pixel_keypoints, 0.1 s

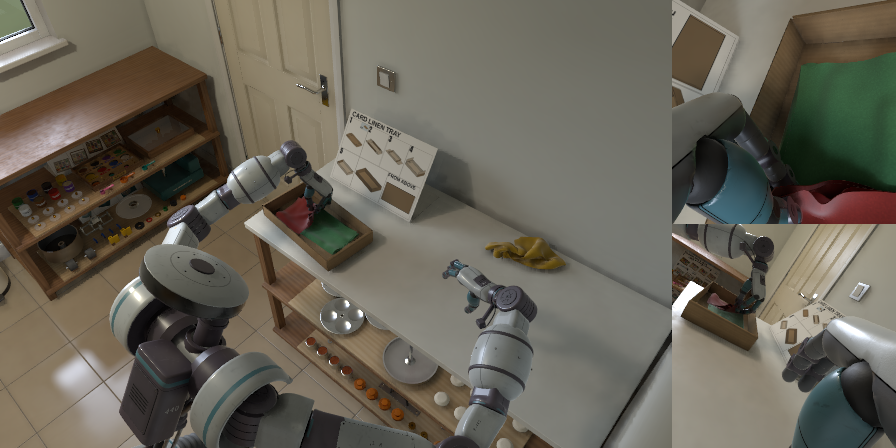R 375 206 1681, -15 37 92, -44 -85 27, 100, tips 21 -2 153, 30 118 154, 6 118 154. L -78 -62 2117, -17 68 72, -98 -19 -5, 1, tips 22 -43 154, 30 -64 155, 5 -66 155. Base. Camera 2293, -6 -71 -71

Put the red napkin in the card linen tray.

R635583500629623501612575499t500500500i500500500m500500500 L484441499478475500481475499t501484495i499510496m500504498 B500500500
